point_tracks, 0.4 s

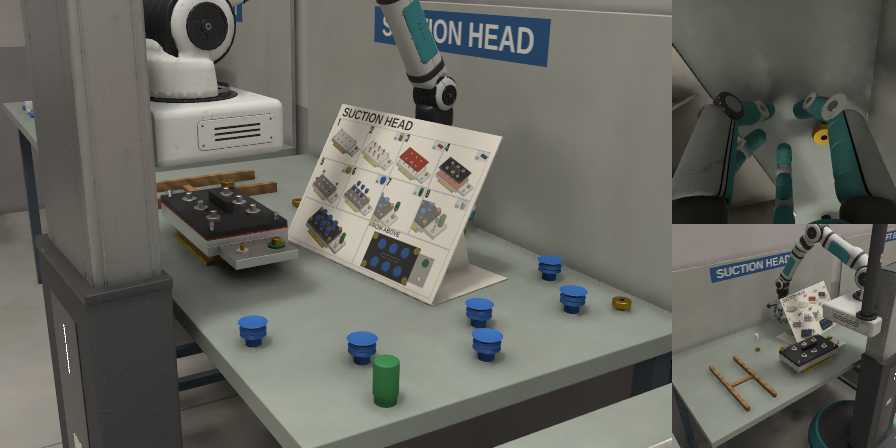R 197 -22 1613, 0 95 31, 80 19 -58, 77, tips 0 -29 146, 28 -9 146, 48 66 146, -17 24 146, -28 -9 146. Base. Camera 526, 0 -95 -31
0: (431.6, 156.5, 1.576)
1: (409.6, 208.5, 1.641)
2: (450.0, 216.9, 1.585)
3: (0.000, -0.029, 0.146)
4: (0.028, -0.009, 0.146)
5: (0.048, 0.066, 0.146)
6: (-0.017, 0.024, 0.146)
7: (-0.028, -0.009, 0.146)
base: (0.000, 0.000, 0.000)

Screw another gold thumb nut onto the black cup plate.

0: (436.3, 148.1, 1.569)
1: (416.2, 201.0, 1.632)
2: (452.6, 208.4, 1.581)
4: (0.027, -0.009, 0.146)
5: (0.039, 0.053, 0.146)
6: (-0.016, 0.023, 0.147)
